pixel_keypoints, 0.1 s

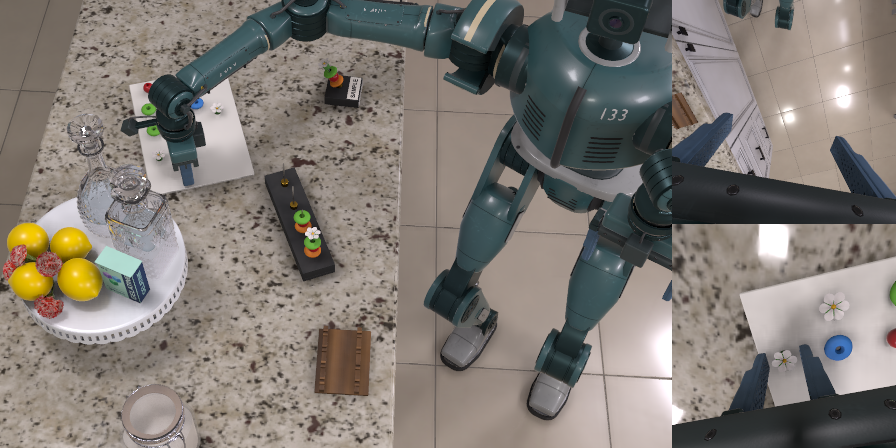R -285 -101 1890, 0 57 82, -27 -79 55, 35. L 406 64 1379, 0 56 83, 84 45 -31, 110. Base. Camera 1526, 0 -56 -83

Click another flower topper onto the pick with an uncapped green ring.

R342361502353438502347405502 L813494500 B500500500
